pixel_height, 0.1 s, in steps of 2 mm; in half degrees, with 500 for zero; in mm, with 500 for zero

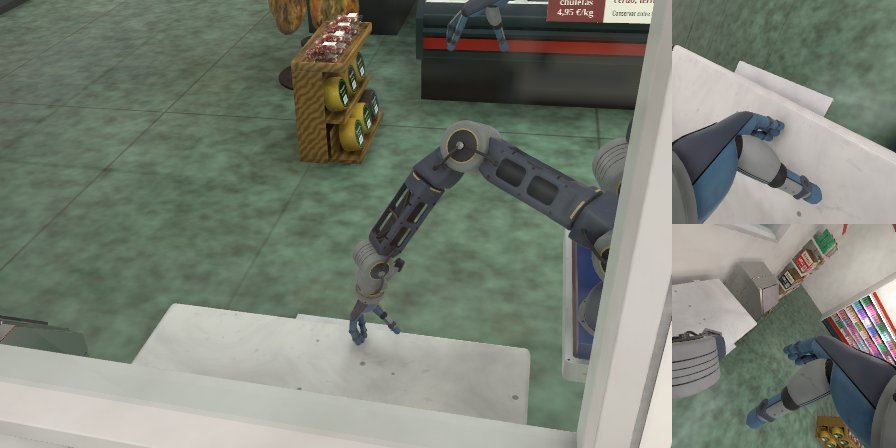R 243 501 1360, 0 100 0, -97 0 25, 81, tips 13 -10 103, 18 89 104, 3 90 105, -11 90 102. L 32 1138 1264, 44 87 -24, 76 -50 -41, 81, tips 13 10 103, 18 -89 104, 3 -90 105, -11 -90 102. Camera 2025, -3 55 83, 100 6 0

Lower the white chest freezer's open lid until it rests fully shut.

R477045762 L379333441t499500500i500499500m500500500
